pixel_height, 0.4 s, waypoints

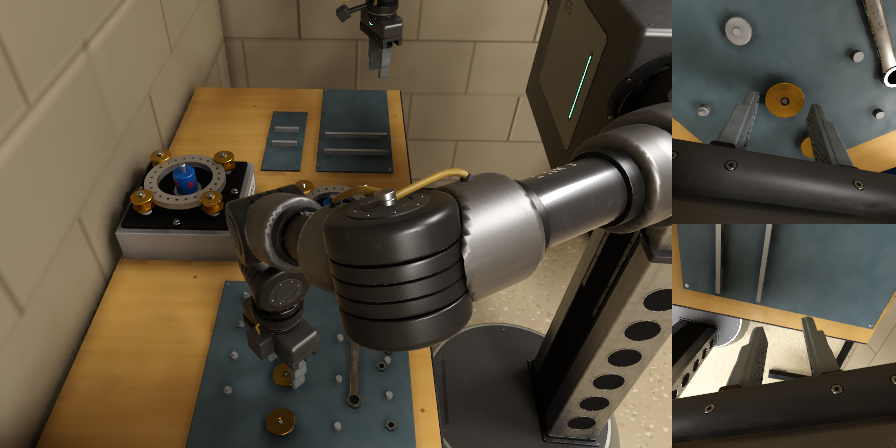R 97 567 1131, 0 100 0, -41 0 91, 36. L -76 691 434, 0 100 0, 68 0 -73, 49. Base. Camera 727, 0 68 73, 100 0 0

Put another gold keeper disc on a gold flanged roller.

R377067160 L285371019
